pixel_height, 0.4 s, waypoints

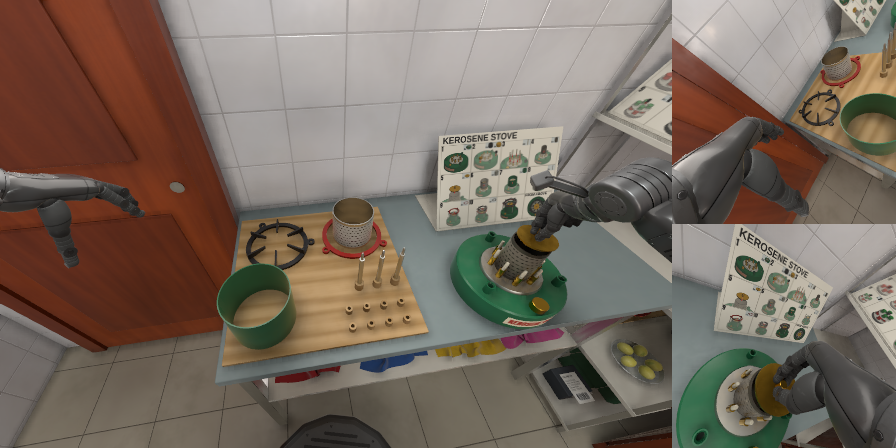R 451 419 390, 0 100 0, 44 0 90, 4, tips 16 37 124, 24 53 125, 6 58 125, -11 43 56, -22 42 51. L -385 319 295, 0 100 1, -34 1 -94, 96, tips 15 12 123, 21 -106 124, 4 -106 125, -13 -107 122, -28 -104 102. Base. Head 5 45. Camera 632, 0 71 71, 100 0 0

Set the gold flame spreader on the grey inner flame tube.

R538231213500500500496t499510497i499496498m500493497r500500500l500500500 L105232313t500500500i500500500 B500500500
